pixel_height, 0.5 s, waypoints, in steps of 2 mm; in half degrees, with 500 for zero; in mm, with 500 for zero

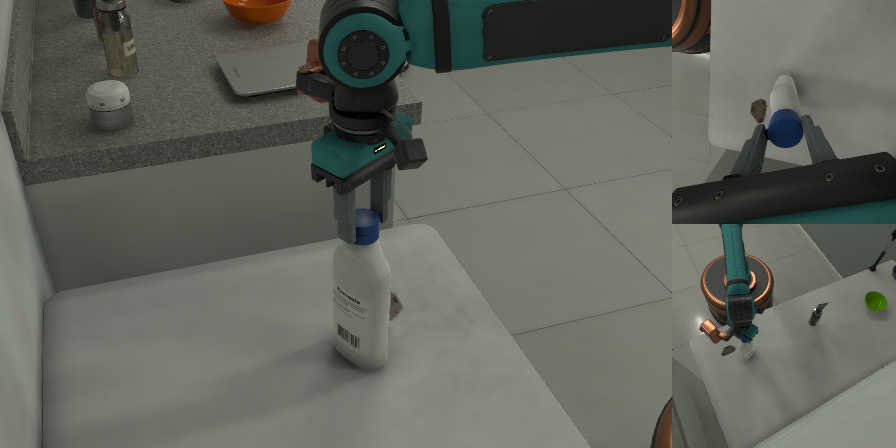R 29 499 695, 2 100 2, -71 3 -71, 43. Camera 1459, 0 59 81, 100 0 0

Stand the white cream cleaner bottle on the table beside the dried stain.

R360219482532500469490
